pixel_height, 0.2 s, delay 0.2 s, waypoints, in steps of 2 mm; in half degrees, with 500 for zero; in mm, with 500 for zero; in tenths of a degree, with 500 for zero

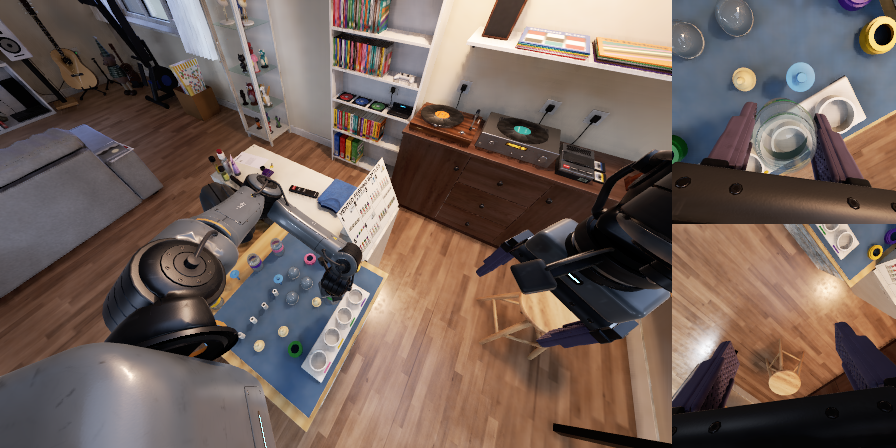R 253 314 97, 0 100 0, -42 0 91, 94. L -12 808 282, -6 98 21, 96 0 28, 52. Base. Camera 1739, 0 81 58, 100 0 0

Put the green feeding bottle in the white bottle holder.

R517299712500500500500 L342303455503500501492 B500499500
